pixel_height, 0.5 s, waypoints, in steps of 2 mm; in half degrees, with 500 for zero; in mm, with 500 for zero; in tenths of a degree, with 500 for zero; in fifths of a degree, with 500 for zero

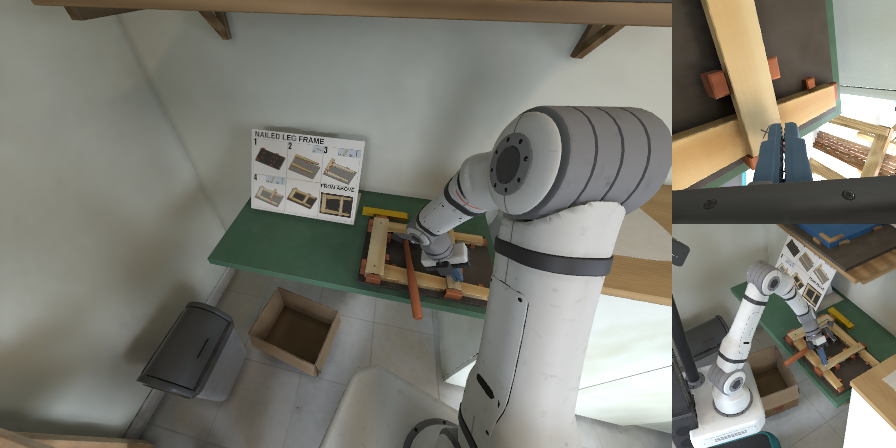R 347 615 367, 59 79 -14, 75 -60 -27, 2. Base. Head 29 47. Camera 1508, 0 73 68, 100 0 0

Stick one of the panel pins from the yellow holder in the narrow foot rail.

R458273452507502533498 B500500500 E501500
